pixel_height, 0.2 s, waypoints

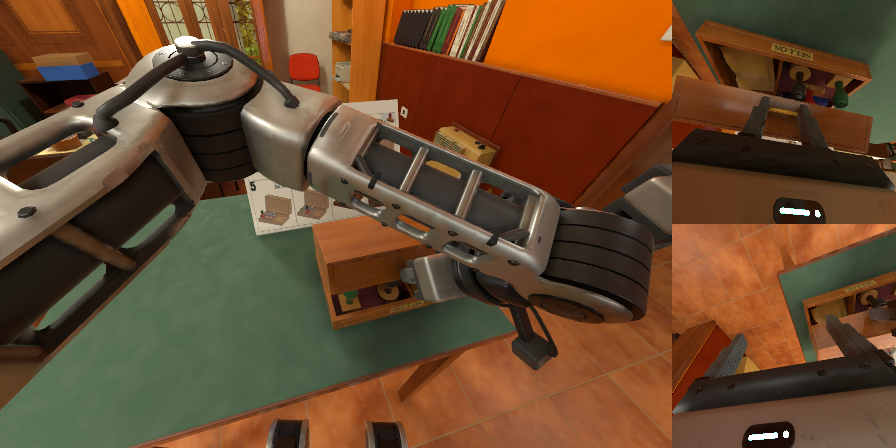R 335 227 185, -4 98 20, -99 0 -16, 110. L 135 297 207, -13 83 55, -97 0 -24, 40. Base. Camera 429, 0 68 73, 100 0 0

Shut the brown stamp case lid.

R593254201 L419282113504500501497 B500500500
